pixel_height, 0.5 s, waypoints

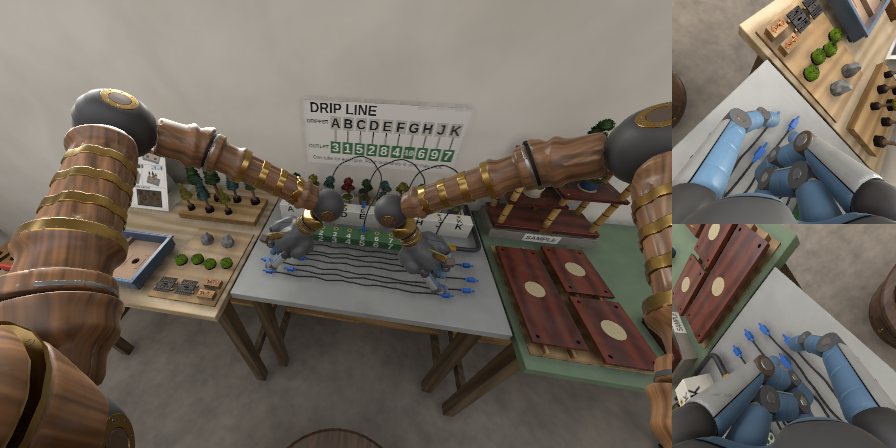R 303 621 426, 60 78 -17, -76 63 18, 0, tips 0 33 125, 22 0 179, 0 -28 67, -22 0 179. L -197 618 512, -63 77 7, -77 -63 11, 0, tips 0 -33 124, 23 0 179, 0 27 67, -22 0 179. Base. Camera 699, 0 68 73, 100 0 0

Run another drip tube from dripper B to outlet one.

R439287046498491488500t500502496i500500500m501536459r499501499 L274265047502504512501t500498497i500499500m501464459r500500500 B500500500
